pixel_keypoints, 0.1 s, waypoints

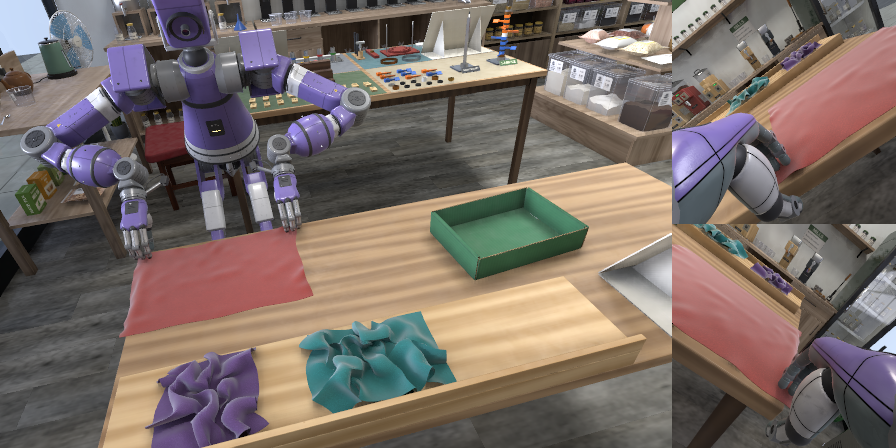R -509 70 1111, 12 92 37, 20 34 -92, 40, tips 15 20 125, 21 75 125, 4 75 125, -12 75 122. L -138 0 1165, 12 93 35, -20 -32 93, 40, tips 15 -20 125, 21 -74 126, 4 -76 125, -12 -75 122. Base. Camera 658, -7 -82 -57

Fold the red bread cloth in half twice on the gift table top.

R304472533318533510313539515t500501500i500498501m501500501r500499500 L444437531450496509452500515t500499499i500501500m500501500r500500500 B500500500
